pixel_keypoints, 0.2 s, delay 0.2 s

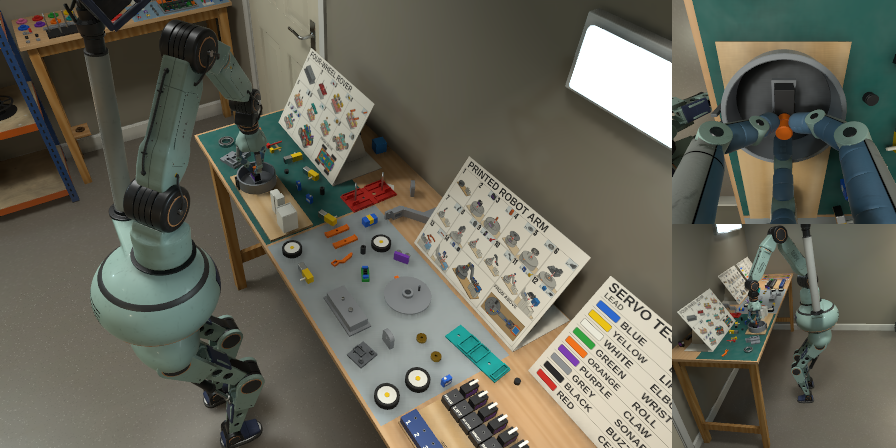R -260 -181 1745, 1 70 71, 100 1 -2, 11, tips 0 -13 146, 12 7 146, -12 6 146. Base. Camera 2008, -1 -71 -70

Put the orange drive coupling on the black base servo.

R414370501416415501422416501t500506497i493496497m507496497
